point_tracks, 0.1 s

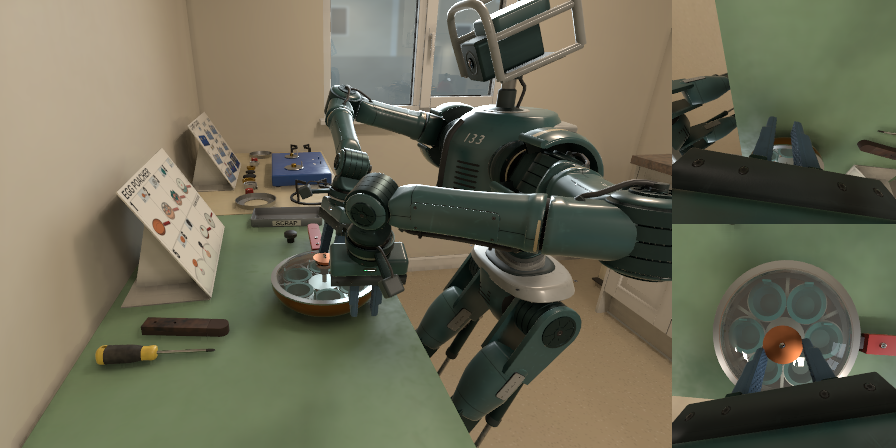R -16 69 918, -24 93 27, -40 -35 84, 49. L 46 136 665, -1 79 61, -100 2 -5, 22. Base. Camera 514, 0 -92 -38
0: (340.8, 203.2, 0.885)
1: (334.2, 260.2, 0.888)
2: (322.2, 247.4, 0.947)
10: (367.7, 250.9, 0.592)
11: (350.2, 306.5, 0.664)
12: (375.8, 305.8, 0.666)
base: (0.000, 0.000, 0.000)

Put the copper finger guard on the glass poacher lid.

0: (341.3, 203.9, 0.886)
1: (334.1, 259.8, 0.895)
2: (323.8, 248.6, 0.946)
10: (367.7, 250.6, 0.592)
11: (350.2, 306.3, 0.664)
12: (375.8, 305.6, 0.666)
